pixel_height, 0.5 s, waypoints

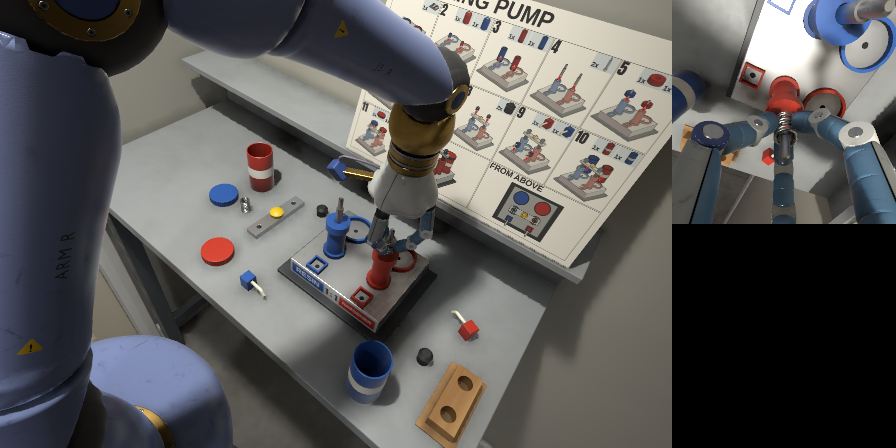R 116 439 383, 0 100 0, 68 0 73, 14, tips 0 -14 146, 13 8 146, -14 8 146. Base. Camera 589, 6 73 68, 100 -8 0

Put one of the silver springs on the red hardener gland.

R388241149500500500502t500499500i501501500m499501500
